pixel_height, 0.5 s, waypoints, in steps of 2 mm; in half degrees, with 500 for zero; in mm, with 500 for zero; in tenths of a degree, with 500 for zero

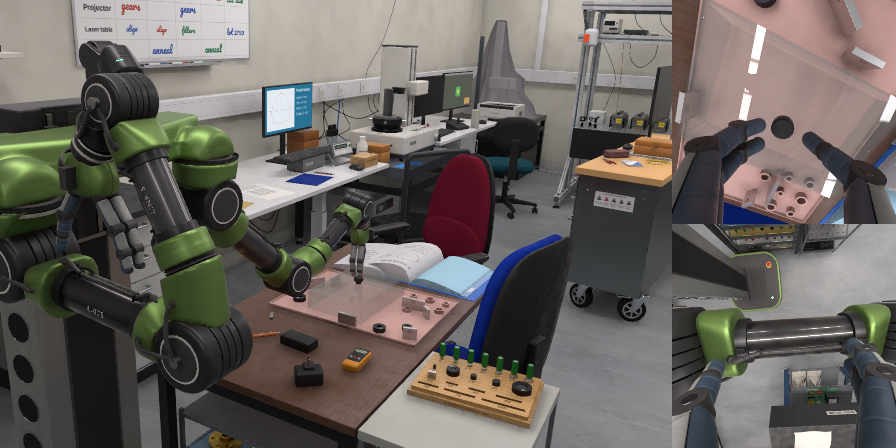R -343 325 883, 0 100 0, 88 0 -48, 126, tips 0 -75 146, 12 74 147, -12 74 147. L 95 730 1894, -1 100 -5, 23 5 97, 40, tips 0 29 146, 12 -28 147, -12 -28 147. Base. Camera 1586, 1 29 96, 100 -3 0

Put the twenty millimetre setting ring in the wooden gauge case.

R095250631500500500500 L358276413501500501500t500500500i500500500m500500500 B500500500
